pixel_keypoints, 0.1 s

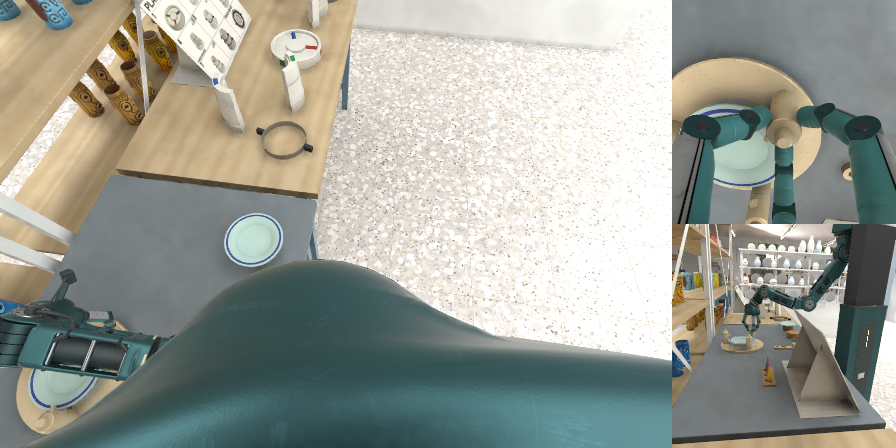R -516 235 660, -2 45 89, 87 44 -21, 28, tips 0 -22 152, 19 11 152, -20 11 152. Base. Camera 775, 0 -45 -89

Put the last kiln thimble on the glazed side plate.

R215649504252653504270672502t500499500i501501500m499501500 B500500500
